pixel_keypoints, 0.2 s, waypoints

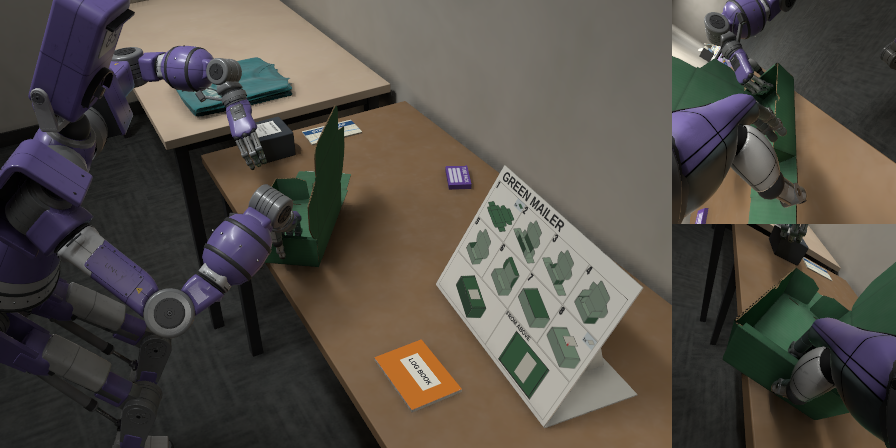R -119 62 1680, 5 82 57, 16 -57 80, 3, tips 17 39 124, 21 57 125, 6 57 124, -12 57 121. L -217 -175 1892, 31 75 58, -20 -55 81, 72, tips 15 -3 124, 21 -90 126, 4 -90 125, -12 -91 122. Base. Camera 1818, -7 -82 -57

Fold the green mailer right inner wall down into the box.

R442481491446549493448543490t504535481i498479490m500489494r500497499 L397339500414384502417411499t500500500i500500500r500500500 B500498519
